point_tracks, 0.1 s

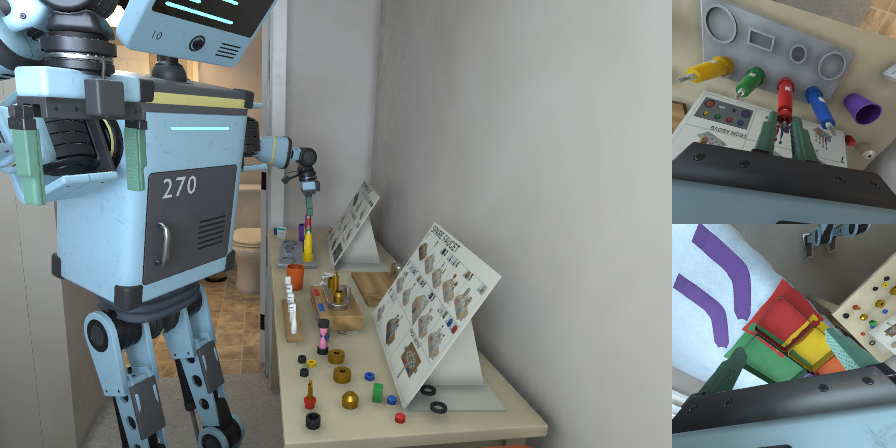R -272 -42 515, -4 97 22, 45 -18 87, 110. L -100 -47 1769, 6 97 24, -16 -23 96, 20. Base. Camera 1317, 4 -97 -22
0: (80.7, 71.8, 0.488)
1: (29.0, 192.3, 0.458)
2: (137.8, 179.3, 0.572)
10: (306.3, 179.3, 1.740)
11: (308.2, 209.5, 1.788)
12: (309.3, 211.6, 1.750)
base: (0.000, 0.000, 0.000)

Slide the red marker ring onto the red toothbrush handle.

0: (80.2, 71.7, 0.488)
1: (28.5, 192.3, 0.458)
2: (137.4, 179.3, 0.572)
10: (305.5, 179.9, 1.739)
11: (307.8, 210.6, 1.778)
12: (308.4, 211.8, 1.758)
